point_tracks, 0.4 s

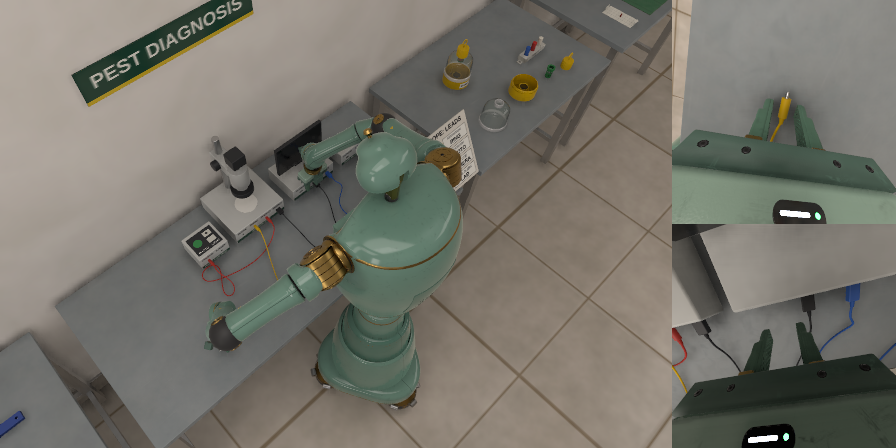R -97 -155 2153, -7 45 89, 73 -58 35, 34. L -388 421 1892, -13 65 75, -77 -54 33, 30. Base. Camera 1854, 0 -52 -85
0: (311.6, 167.4, 2.046)
1: (305.5, 187.6, 2.144)
2: (315.7, 180.0, 2.163)
10: (222.6, 326.7, 1.802)
11: (218.4, 339.6, 1.900)
12: (228.6, 348.5, 1.884)
base: (0.000, 0.000, 0.000)

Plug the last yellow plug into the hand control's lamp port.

0: (311.7, 167.4, 2.046)
1: (305.6, 187.6, 2.144)
2: (315.8, 180.0, 2.163)
10: (222.6, 327.2, 1.803)
11: (221.4, 342.7, 1.897)
12: (225.5, 346.3, 1.890)
